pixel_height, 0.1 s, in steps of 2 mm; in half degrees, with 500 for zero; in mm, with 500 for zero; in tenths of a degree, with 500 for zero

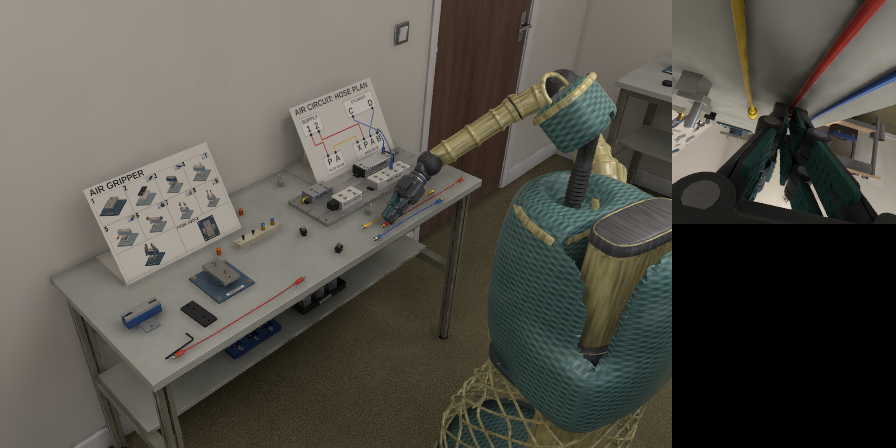R 180 1178 1735, -60 54 -58, 70 2 -71, 5. Base. Camera 2029, 0 57 82, 100 0 0

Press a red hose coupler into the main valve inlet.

R390213428500501500496
